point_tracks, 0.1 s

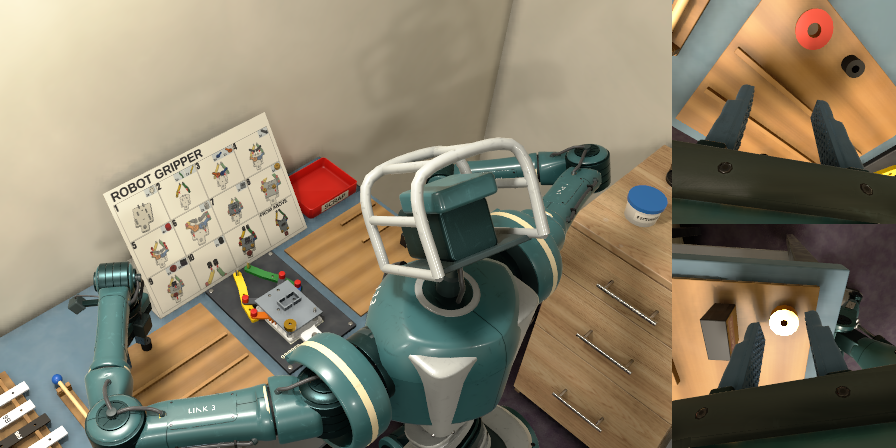R 218 46 1867, -3 71 71, 86 38 -34, 37. L -389 244 1540, -3 71 71, 30 -67 68, 52. Base. Camera 1386, 3 -70 -71
0: (435.1, 205.7, 1.782)
1: (417.7, 238.0, 1.876)
2: (439.9, 247.6, 1.857)
10: (122.6, 310.9, 1.456)
11: (140.9, 335.9, 1.565)
12: (123.3, 365.1, 1.516)
base: (0.000, 0.000, 0.000)

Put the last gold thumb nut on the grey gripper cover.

0: (435.3, 205.7, 1.783)
1: (417.2, 239.3, 1.875)
2: (440.8, 246.4, 1.861)
10: (122.6, 310.9, 1.456)
11: (141.0, 335.9, 1.565)
12: (123.3, 365.1, 1.516)
